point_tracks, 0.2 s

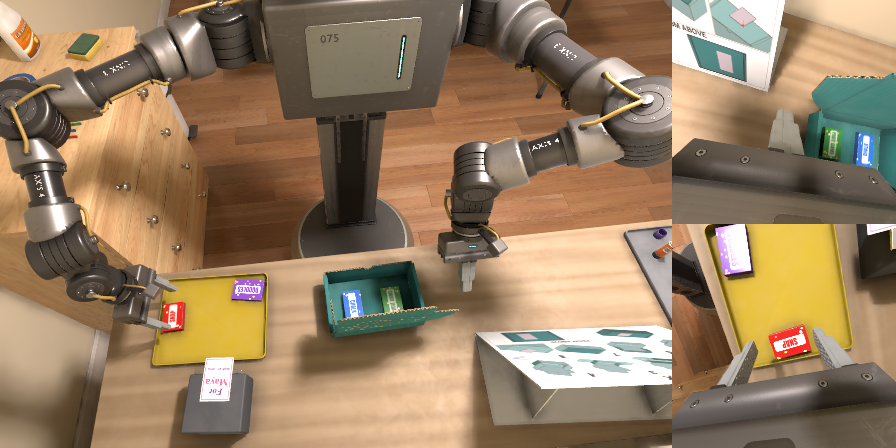R -382 188 890, 35 45 82, 4 87 -49, 78. L 274 128 831, 9 90 44, -99 12 -4, 0. Base. Camera 1775, -3 -49 -87
0: (124.7, 289.4, 0.791)
1: (169.9, 285.4, 0.914)
2: (162.6, 327.5, 0.866)
10: (467.9, 233.5, 0.779)
11: (460.0, 284.1, 0.831)
12: (469.2, 283.0, 0.832)
base: (0.000, 0.000, 0.000)

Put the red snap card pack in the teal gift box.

0: (118.9, 291.9, 0.791)
1: (163.2, 286.8, 0.916)
2: (158.6, 328.7, 0.867)
10: (468.3, 233.5, 0.779)
11: (460.3, 284.1, 0.831)
12: (469.6, 282.9, 0.832)
